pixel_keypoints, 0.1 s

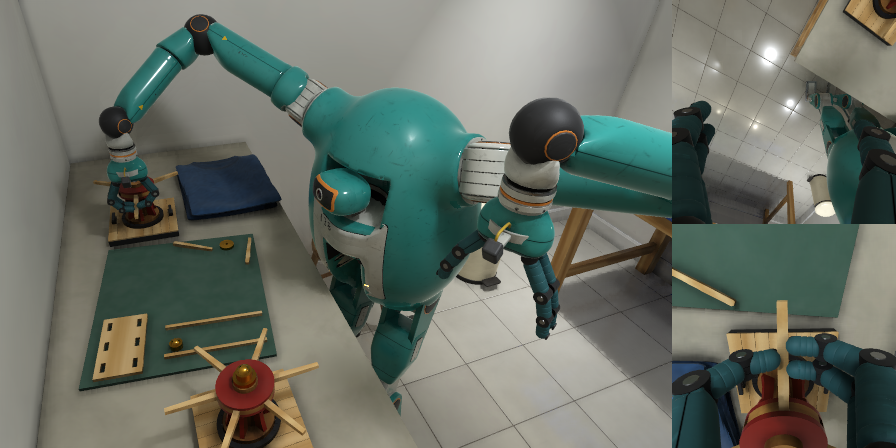R -514 -37 1199, -4 83 55, -93 17 -33, 4, tips 0 -12 129, 12 10 130, -12 9 130. L 212 96 627, -4 82 57, -75 -40 53, 126, tips 0 75 145, 12 -74 147, -12 -74 147. Base. Camera 792, 4 -82 -57

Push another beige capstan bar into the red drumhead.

R291413503305475502298476504t500509495i500495497m500492496 L678495500 B500500500
